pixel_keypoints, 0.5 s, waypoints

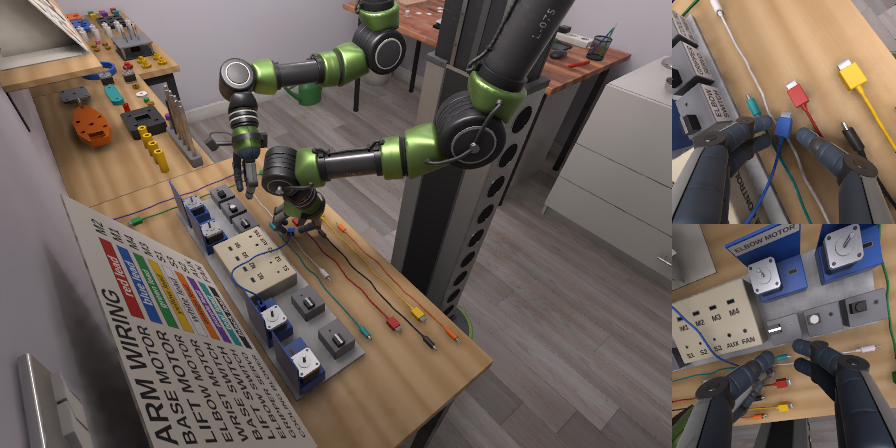R -207 -83 906, -11 82 56, -43 -55 72, 20, tips 0 -19 146, 12 18 147, -12 18 147. L -105 8 953, -31 42 85, 95 20 24, 26, tips 0 22 145, 12 -20 146, -12 -20 146. Base. Camera 1502, 2 -72 -70

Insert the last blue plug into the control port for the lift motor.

R410373500413453497409439503t500500500i500500500m500500500 L468473506464509504449504506t500496500i500504500m500504500 B500500500
